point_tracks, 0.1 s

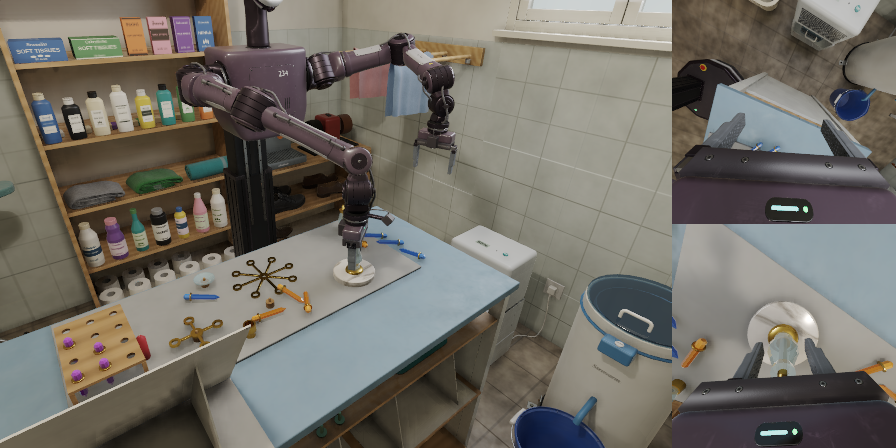R 52 98 1128, -1 87 49, -27 47 -84, 58. L 326 -193 1359, -1 87 49, 85 27 -45, 110. Base. Camera 1521, 1 -87 -49
0: (355.2, 220.5, 1.069)
1: (356.8, 250.5, 1.161)
2: (350.4, 265.8, 1.095)
10: (436.3, 130.6, 1.301)
11: (450.5, 169.6, 1.330)
12: (413.5, 161.8, 1.389)
base: (0.000, 0.000, 0.000)

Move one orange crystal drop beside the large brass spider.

0: (355.4, 218.6, 1.065)
1: (357.0, 248.9, 1.157)
2: (350.6, 264.1, 1.092)
10: (436.4, 130.8, 1.300)
11: (450.6, 169.7, 1.330)
12: (413.6, 162.0, 1.389)
